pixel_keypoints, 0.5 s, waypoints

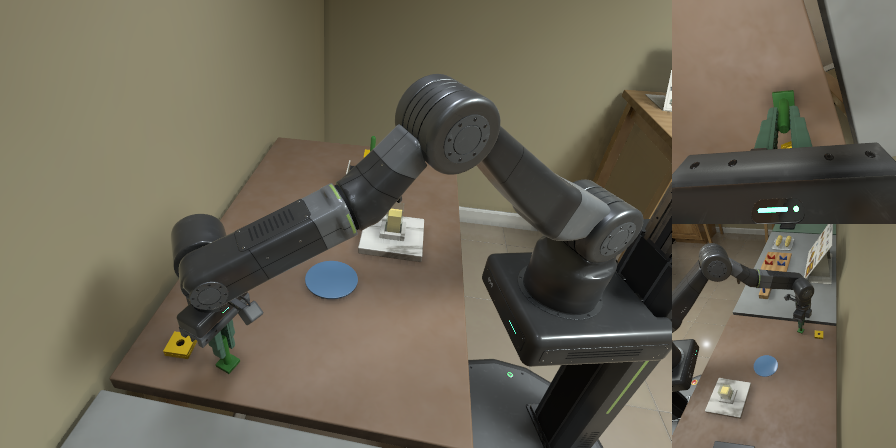R -193 210 727, -2 79 61, -50 52 -69, 13. Camera 663, 1 -80 -60

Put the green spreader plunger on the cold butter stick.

R376538434394614439382630442
